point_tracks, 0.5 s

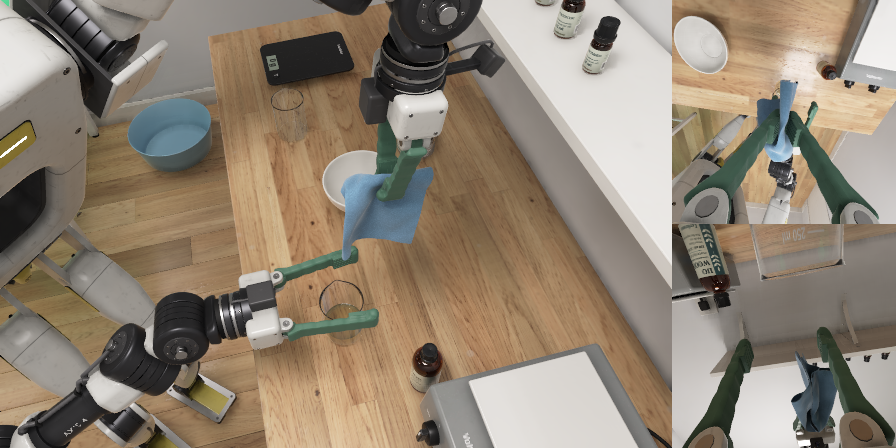R 31 88 743, 97 -22 11, -24 -77 59, 90. L 64 -47 635, -5 61 79, 24 77 -59, 3. Camera 828, -6 -59 -80
0: (273.6, 304.9, 0.729)
1: (367.6, 319.3, 0.710)
2: (346.9, 253.8, 0.775)
10: (403.1, 106.1, 0.540)
11: (390.9, 191.2, 0.628)
12: (385.3, 177.3, 0.642)

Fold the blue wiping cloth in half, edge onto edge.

0: (274.0, 304.8, 0.729)
1: (368.0, 319.2, 0.710)
2: (347.3, 253.8, 0.775)
10: (371.6, 111.9, 0.602)
11: (306.3, 182.6, 0.652)
12: (302.4, 168.6, 0.667)
